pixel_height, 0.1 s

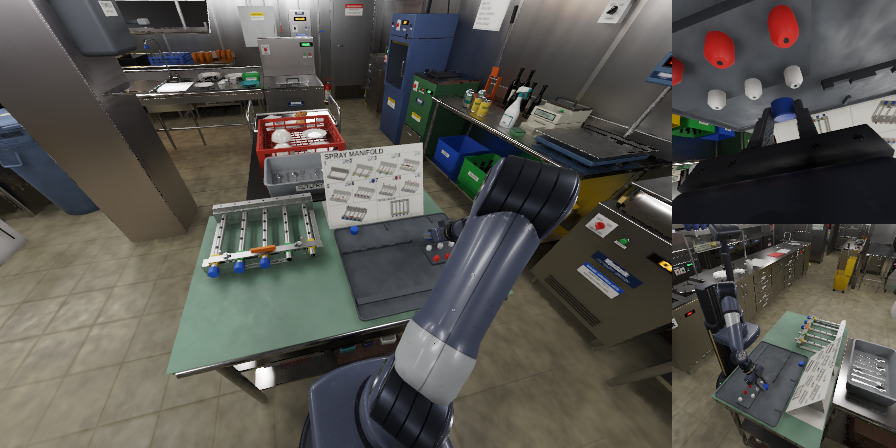R 357 610 576, -15 77 62, -97 0 -23, 31. Base. Camera 657, 0 69 72, 100 0 0

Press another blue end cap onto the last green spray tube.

R430228082498493495469 B500500500
